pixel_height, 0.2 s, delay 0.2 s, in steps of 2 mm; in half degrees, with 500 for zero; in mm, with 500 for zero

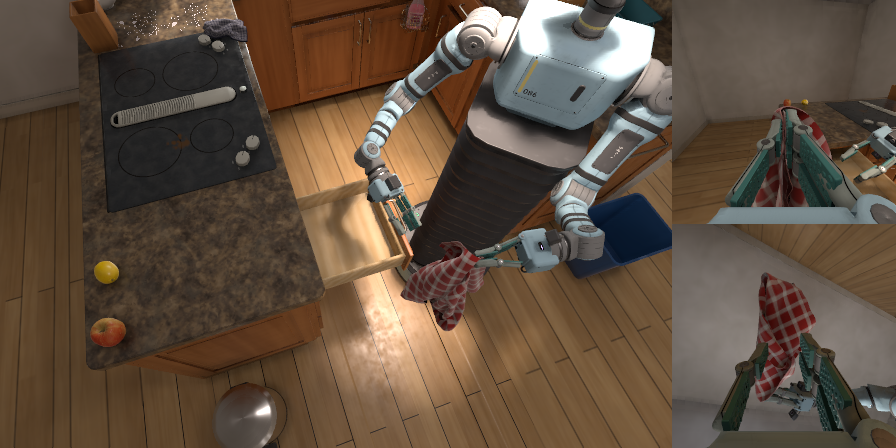R 193 910 441, 46 26 -85, 79 33 52, 40. L 314 748 281, -99 7 -14, -14 1 99, 3. Camera 1970, 0 90 44, 100 0 0

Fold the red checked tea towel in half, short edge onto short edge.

R402221531485498483550 L493244641500511509497
